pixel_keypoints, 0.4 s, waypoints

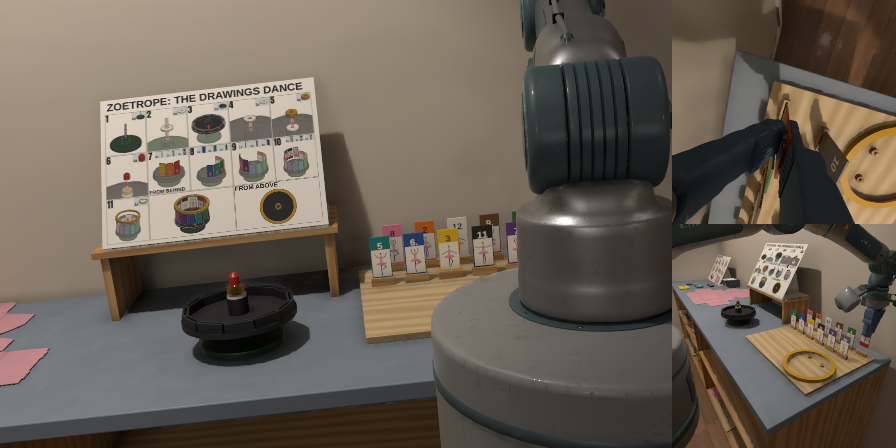R 428 -39 1495, 11 97 23, 0 24 -97, 2. Base. Camera 1213, -11 -97 -23

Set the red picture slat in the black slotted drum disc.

R712326489714418488716420491 B500500500
